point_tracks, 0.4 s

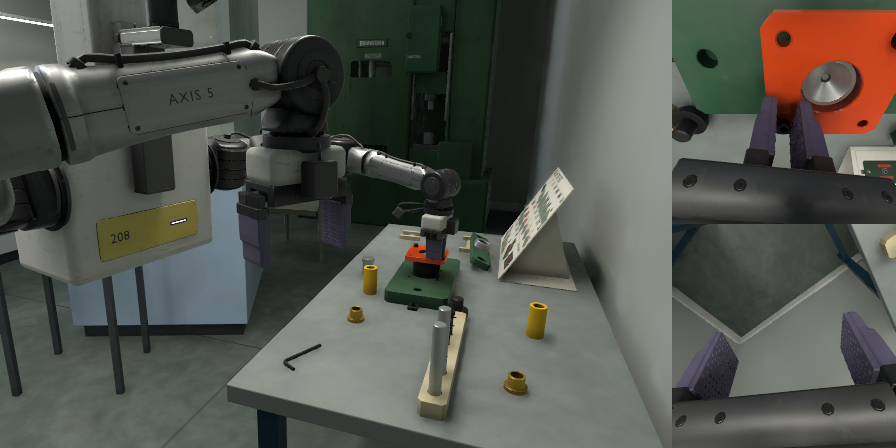R -42 20 509, -1 97 26, 75 -16 64, 94. L 249 72 1167, -2 96 27, 51 -22 83, 16. Base. Camera 1288, 1 -97 -26
0: (295.8, 129.7, 0.478)
1: (251.6, 251.9, 0.473)
2: (336.0, 232.4, 0.545)
10: (437.9, 205.1, 1.135)
11: (436.7, 249.8, 1.182)
12: (432.0, 253.7, 1.152)
base: (0.000, 0.000, 0.000)

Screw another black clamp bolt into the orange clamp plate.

0: (296.4, 129.1, 0.476)
1: (252.0, 252.0, 0.470)
2: (336.8, 232.4, 0.543)
10: (443.0, 204.9, 1.138)
11: (441.7, 249.8, 1.183)
12: (437.2, 253.4, 1.154)
base: (0.000, 0.000, -0.002)
